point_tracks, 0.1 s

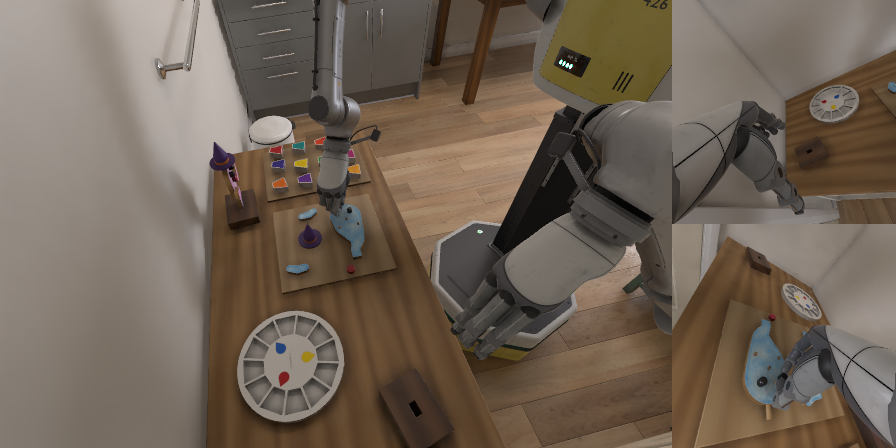R 8 -41 871, 6 63 77, -29 75 -59, 2, tips 17 37 123, 19 64 124, 7 48 73, -11 44 65. L 208 104 430, 7 63 77, 85 -44 29, 104, tips 9 10 133, 25 -112 135, 6 -113 135, -11 -113 131. Camera 689, -7 -63 -77
0: (335.3, 172.2, 0.778)
1: (339.5, 204.0, 0.877)
2: (337.0, 210.3, 0.864)
3: (0.017, 0.037, 0.123)
4: (0.019, 0.064, 0.124)
5: (0.007, 0.048, 0.073)
6: (-0.011, 0.044, 0.065)
10: (536.3, 251.7, 0.337)
11: (532.7, 281.5, 0.447)
12: (463.0, 331.4, 0.412)
13: (0.009, 0.010, 0.133)
14: (0.025, -0.112, 0.135)
15: (0.006, -0.113, 0.135)
16: (-0.011, -0.113, 0.131)

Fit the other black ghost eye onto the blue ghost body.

0: (335.2, 173.1, 0.780)
1: (339.2, 205.0, 0.879)
2: (337.0, 210.6, 0.867)
3: (0.016, 0.040, 0.122)
4: (0.020, 0.060, 0.123)
10: (536.4, 251.5, 0.337)
11: (532.6, 281.4, 0.447)
12: (463.0, 331.3, 0.412)
